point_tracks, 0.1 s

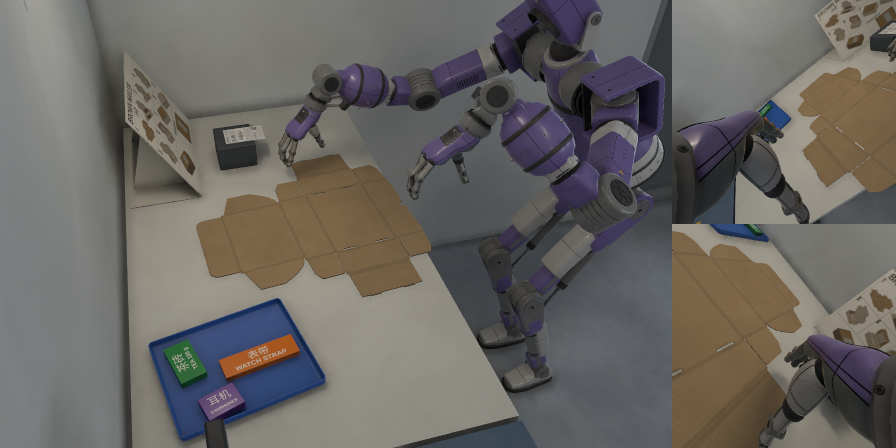R -88 -201 1798, 6 66 75, -81 47 -35, 96, tips 15 -12 123, 21 106 124, 4 106 125, -12 107 122. L 215 -85 1329, 4 78 63, 97 -18 16, 96, tips 15 12 123, 21 -106 124, 4 -106 125, -13 -107 122. Base. Camera 1063, 0 -77 -64
0: (299.7, 119.2, 1.708)
1: (320.8, 143.4, 1.818)
2: (287.0, 161.1, 1.778)
3: (0.015, -0.012, 0.123)
4: (0.021, 0.106, 0.124)
5: (0.004, 0.106, 0.125)
6: (-0.012, 0.107, 0.122)
10: (441.2, 132.7, 1.254)
11: (463.3, 177.7, 1.339)
12: (411.0, 186.9, 1.320)
13: (0.015, 0.012, 0.123)
14: (0.021, -0.106, 0.124)
15: (0.004, -0.106, 0.125)
16: (-0.013, -0.107, 0.122)
base: (0.000, 0.000, 0.000)

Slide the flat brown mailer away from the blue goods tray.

0: (299.5, 119.3, 1.709)
1: (320.8, 143.6, 1.819)
2: (287.0, 161.4, 1.778)
6: (-0.013, 0.107, 0.122)
10: (421.9, 149.6, 1.277)
11: (446.2, 193.1, 1.359)
12: (393.9, 202.0, 1.345)
